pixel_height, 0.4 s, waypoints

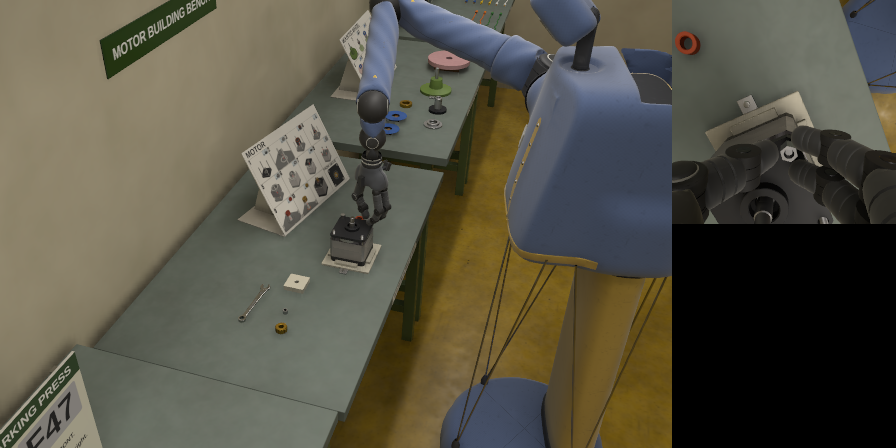R 100 1188 1792, -1 100 -1, 69 0 -72, 9, tips 0 -16 176, 15 15 178, -15 15 178. Base. Camera 1319, 0 56 83, 100 0 0

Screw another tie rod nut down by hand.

R369215131500413500501t500500500m500500500 B500500500
